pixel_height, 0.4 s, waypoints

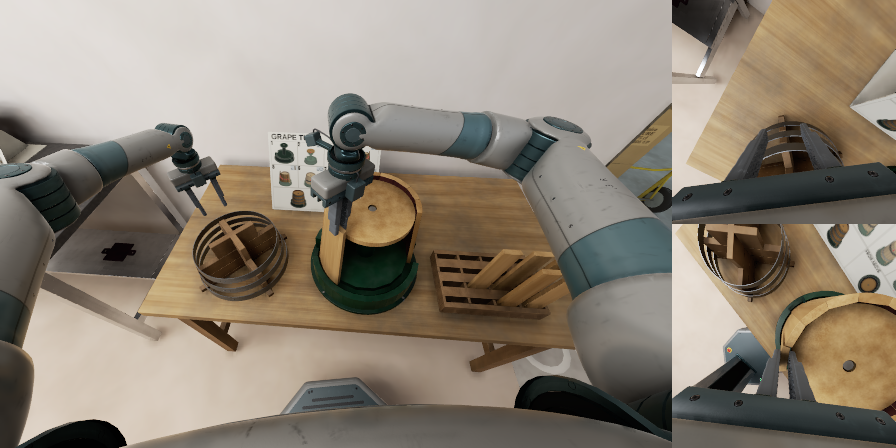R 5 477 366, -7 100 -6, 76 9 65, 14. L -418 642 578, 3 100 -4, 79 0 61, 60. Base. Head -5 52. Camera 785, 0 79 62, 100 0 0

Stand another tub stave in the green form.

R337226306499500501486 L213206144500500500500 B500501500 E501499
